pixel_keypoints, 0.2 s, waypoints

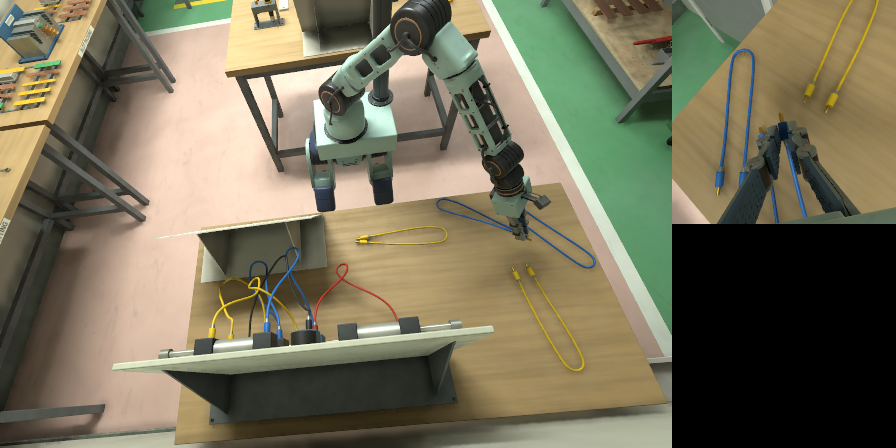R 532 22 914, 51 62 60, -56 76 -31, 13. Base. Camera 967, -11 -45 -89

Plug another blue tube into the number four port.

R692441388698486394695495399 B500500500
